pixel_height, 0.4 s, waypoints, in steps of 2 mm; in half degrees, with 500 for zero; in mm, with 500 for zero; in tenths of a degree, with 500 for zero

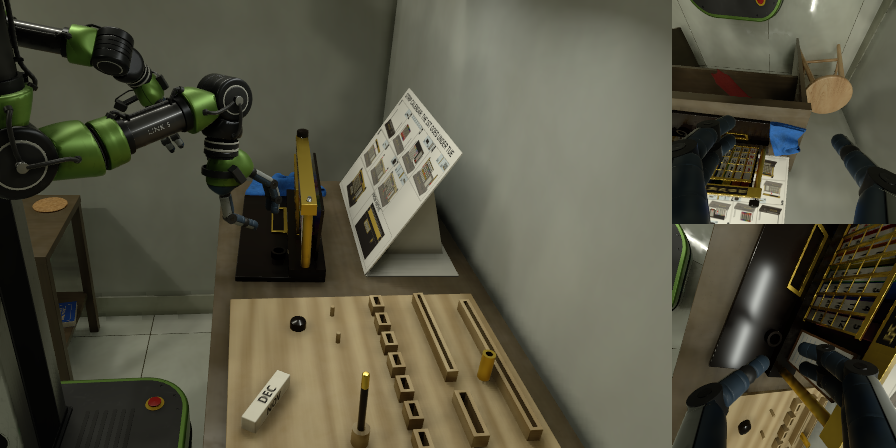R -105 514 961, 49 84 22, 65 -52 56, 31, tips 0 -25 146, 12 24 147, -12 23 146. L -332 476 1251, 47 88 5, -13 1 99, 105, tips 0 62 146, 12 -60 147, -12 -61 147. Base. Camera 1423, 4 48 88, 100 -7 0

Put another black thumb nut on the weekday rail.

R261167502500500500499t500500500i500500500m500500500 L174093521500500500500t500500500i500500500m500500500 B500500500
